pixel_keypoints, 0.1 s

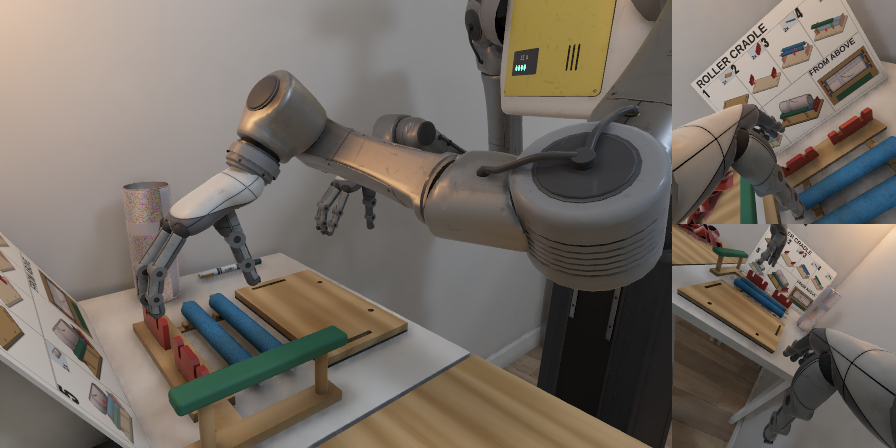R 33 5 934, -9 97 23, -81 6 -58, 104, tips 9 -10 133, 25 112 135, 7 113 135, -11 113 131. L -160 76 529, -1 96 29, 80 -17 58, 104, tips 9 10 133, 25 -112 135, 6 -113 135, -11 -113 131. Base. Camera 351, 1 -96 -28

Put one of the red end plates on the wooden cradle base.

R519419500 L359450497413577495317614500t501496501i500504501m500504500r500504500 B500500500
